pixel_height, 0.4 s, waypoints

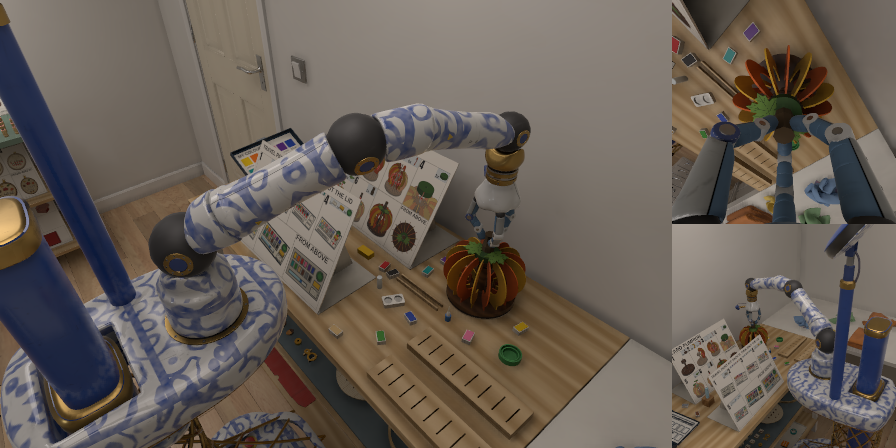R 301 637 769, 1 100 0, 83 -1 -55, 16, tips 0 -16 146, 14 8 146, -13 9 146. Base. Camera 821, -4 60 80, 100 6 0

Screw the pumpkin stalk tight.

R489237181500500500505t500497500i502501500m499501500 B500500500
